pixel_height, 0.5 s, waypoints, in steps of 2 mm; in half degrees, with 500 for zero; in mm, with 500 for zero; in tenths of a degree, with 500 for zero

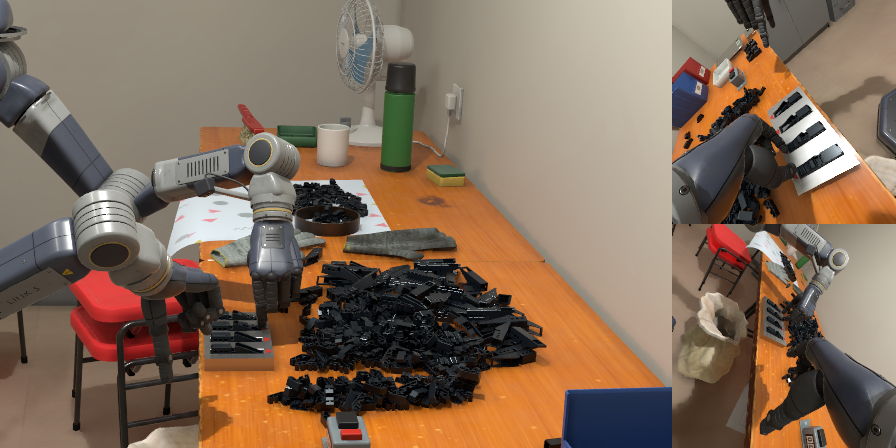R -159 533 1235, 25 97 6, 29 -14 95, 72, tips 15 -12 123, 16 105 124, 6 43 74, -9 40 67, -21 39 59. L -84 591 1510, -1 99 11, -12 -11 99, 9, tips 15 -30 125, 15 -63 125, 6 -44 74, -10 -40 66, -21 -39 60. Base. Camera 1377, 1 28 96, 100 -4 0

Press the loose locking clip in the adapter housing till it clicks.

R186348422500500500501t500500500i500500500m500500500r500500500l500500500 L258311395500500500501t500499500i500501500m500501500r500500499l500499501 B500500500
